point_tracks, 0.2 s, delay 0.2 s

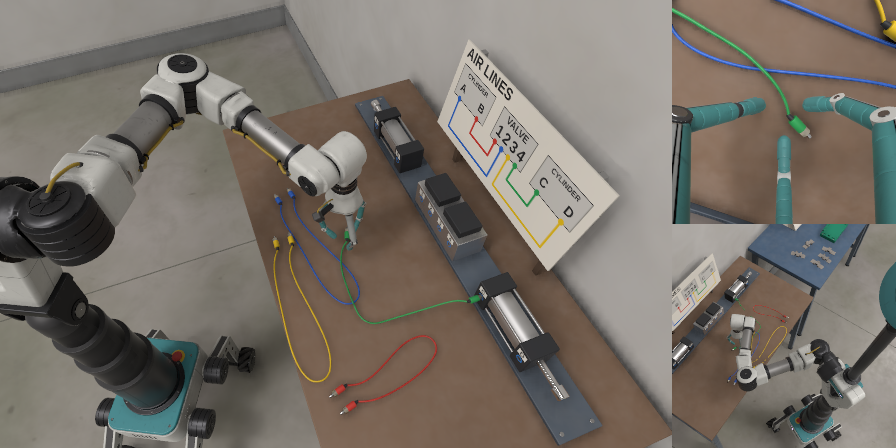R 24 33 1103, 4 57 82, -29 -78 56, 44, tips 0 -29 200, 25 14 199, -24 14 200. Base. Camera 968, -4 -57 -82
0: (343.4, 207.2, 1.004)
1: (348.6, 246.3, 1.085)
2: (340.8, 226.0, 1.120)
3: (0.000, -0.029, 0.200)
4: (0.025, 0.014, 0.199)
5: (-0.024, 0.014, 0.200)
base: (0.000, 0.000, 0.000)

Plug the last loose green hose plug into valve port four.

0: (346.4, 210.9, 1.035)
1: (350.9, 246.2, 1.120)
2: (344.0, 230.6, 1.148)
3: (0.000, -0.022, 0.200)
4: (0.020, 0.012, 0.199)
5: (-0.019, 0.011, 0.200)
